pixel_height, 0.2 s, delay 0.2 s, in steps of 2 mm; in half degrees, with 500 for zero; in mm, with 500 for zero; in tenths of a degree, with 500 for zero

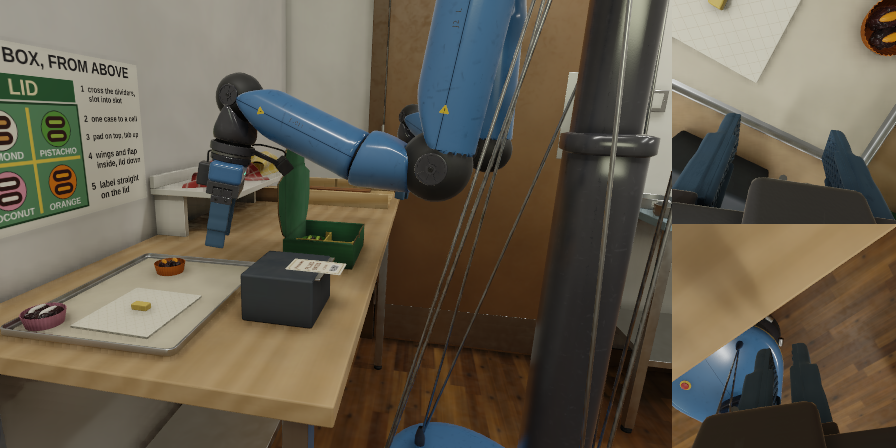R 201 220 1250, -7 100 5, 58 0 81, 14. L -192 194 690, -19 98 -2, -11 0 99, 65. Base. Camera 1100, 1 24 97, 100 -3 0

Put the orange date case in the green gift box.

R401194440 L190233445500471498500 B500500500
